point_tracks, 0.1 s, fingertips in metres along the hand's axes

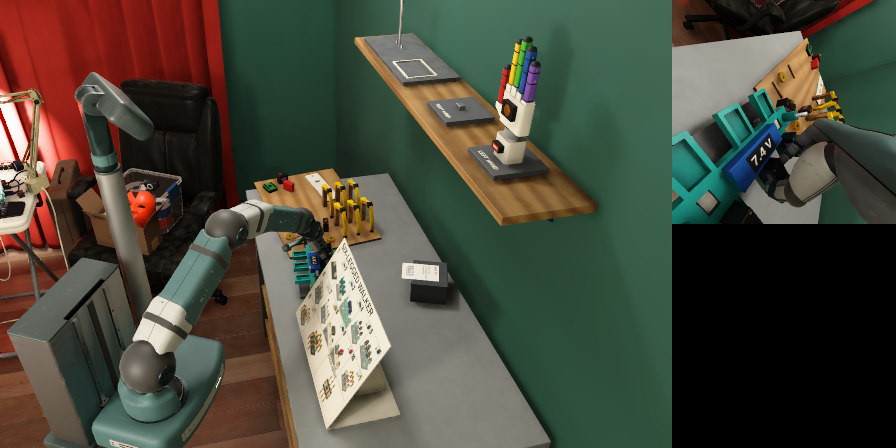R -32 105 1879, 45 77 44, -11 -45 89, 15, tips 15 26 124, 15 68 126, 6 44 70. Base. Camera 1258, 0 -81 -58
0: (307.4, 227.0, 1.826)
1: (325.5, 258.6, 1.863)
2: (324.5, 253.1, 1.895)
3 thumb: (0.015, 0.026, 0.124)
4 index: (0.015, 0.068, 0.126)
5 middle: (0.006, 0.044, 0.070)
base: (0.000, 0.000, 0.000)

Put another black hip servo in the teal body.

0: (307.1, 221.2, 1.812)
1: (325.6, 254.1, 1.844)
2: (324.2, 246.9, 1.886)
3 thumb: (0.015, 0.014, 0.124)
4 index: (0.015, 0.079, 0.126)
5 middle: (0.006, 0.045, 0.072)
